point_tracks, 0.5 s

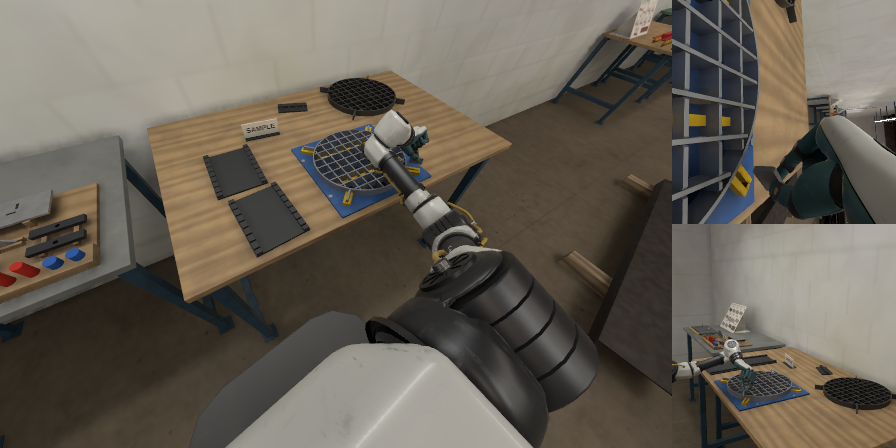R 274 -227 760, 58 54 61, 25 -83 49, 0, tips 15 39 124, 16 55 125, 7 45 63, -10 43 56, -22 42 51. Base. Head -38 52. Camera 556, 3 -58 -82
0: (401.8, 127.9, 0.687)
1: (415.7, 158.0, 0.755)
2: (416.1, 154.0, 0.765)
3: (0.015, 0.039, 0.124)
4: (0.016, 0.055, 0.125)
5: (0.007, 0.045, 0.063)
6: (-0.010, 0.043, 0.056)
7: (-0.022, 0.042, 0.051)
base: (0.000, 0.000, 0.000)
head: (-0.664, 0.908)

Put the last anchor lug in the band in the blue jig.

0: (401.7, 129.9, 0.693)
1: (415.0, 159.8, 0.762)
2: (415.5, 155.7, 0.772)
3: (0.016, 0.046, 0.122)
4: (0.018, 0.048, 0.123)
7: (-0.021, 0.042, 0.051)
